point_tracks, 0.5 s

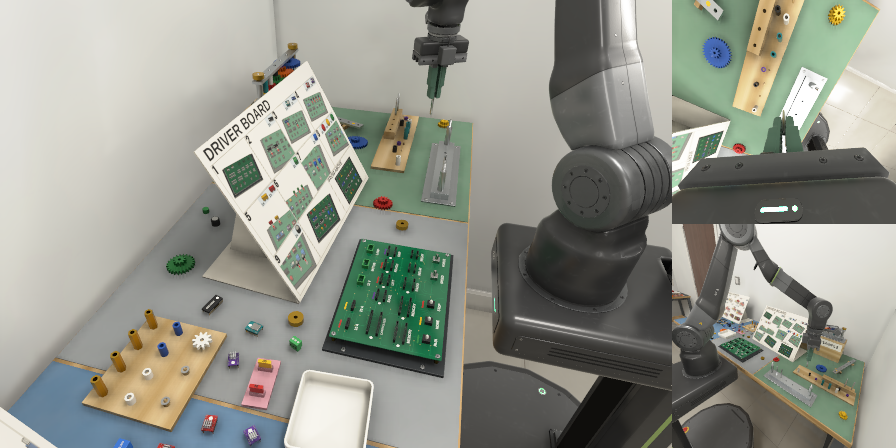R 230 -309 1033, -1 78 62, 97 -14 19, 5. Camera 1372, 1 -79 -62
0: (441.0, 37.8, 0.958)
1: (428.0, 91.7, 1.031)
2: (437.9, 90.8, 1.035)

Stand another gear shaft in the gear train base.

0: (458.9, 70.6, 0.925)
1: (445.0, 123.1, 1.001)
2: (454.0, 124.1, 0.997)
